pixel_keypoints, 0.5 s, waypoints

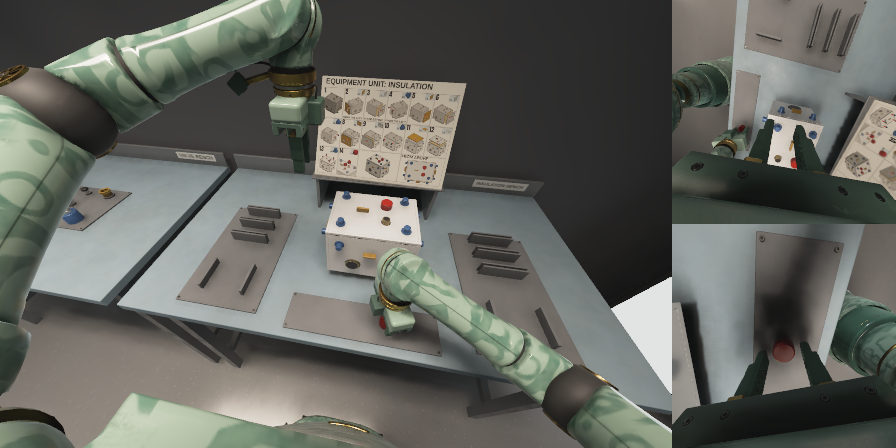R 120 232 541, 1 70 71, 17 70 -69, 45. L -66 -123 438, -1 70 72, 17 -70 69, 28. Base. Camera 573, 0 -70 -71

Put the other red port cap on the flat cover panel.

R557609513544624511553663512 L458303500469396500462414500 B500500500
